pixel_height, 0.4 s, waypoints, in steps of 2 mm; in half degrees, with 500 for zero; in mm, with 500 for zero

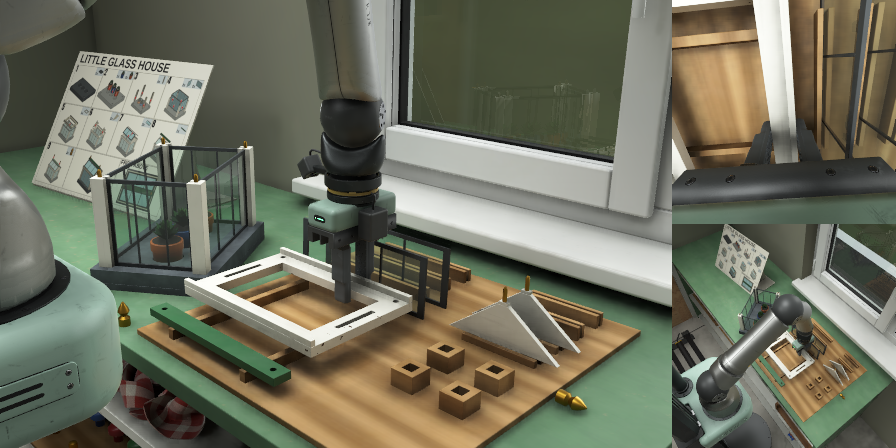R 20 385 886, 0 100 0, 72 0 70, 26. Camera 1209, 0 32 95, 100 0 0

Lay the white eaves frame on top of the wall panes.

R348196472500503500474
